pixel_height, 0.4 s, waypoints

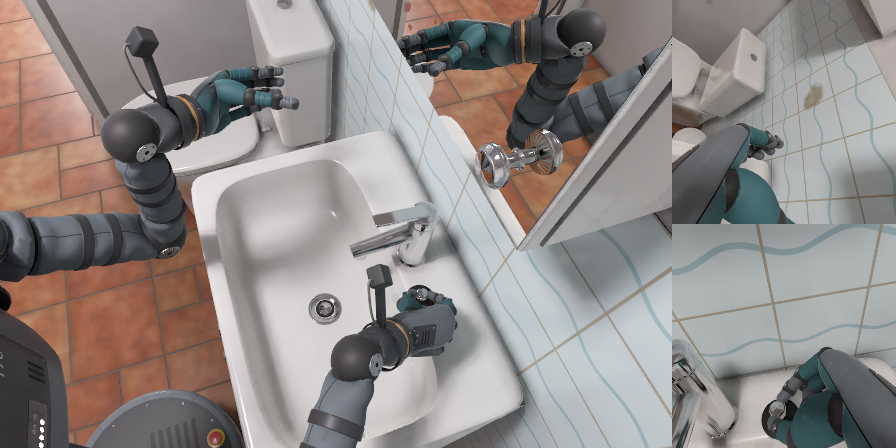R 148 721 289, 5 72 69, 100 1 -9, 6, tips 15 32 124, 16 62 125, 6 45 63, -10 42 56, -22 42 51. L -69 494 508, 97 15 21, 26 -40 -88, 96, tips 15 12 123, 21 -106 124, 4 -106 125, -13 -107 122, -28 -104 102. Camera 928, 1 86 50, 100 -1 0

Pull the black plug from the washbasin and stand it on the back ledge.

R436298177500505499494t502514496i503486495m500500500r500500500l500500500 L281087434500500500500
